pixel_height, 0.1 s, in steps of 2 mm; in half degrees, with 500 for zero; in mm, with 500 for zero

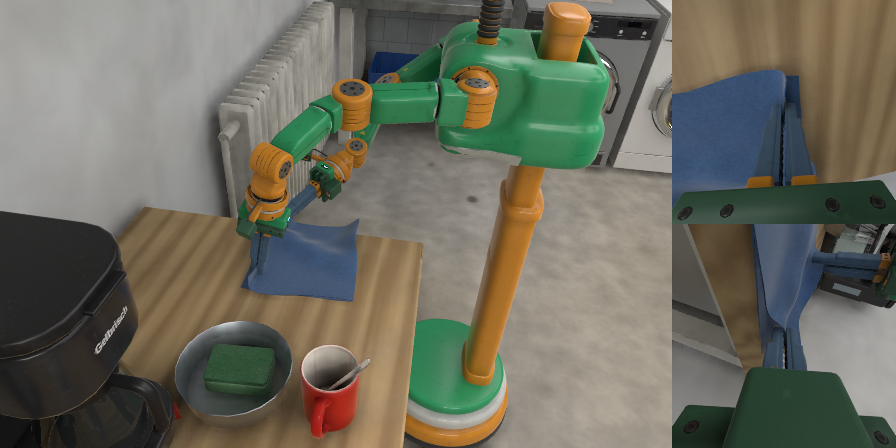R -101 642 879, -66 25 -71, -5 -95 -29, 2. L -139 639 715, -18 98 3, -96 -18 19, 2. Camera 1516, 0 60 80, 100 -1 0

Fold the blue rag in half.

R284214437500500500498 L257266438500500500498
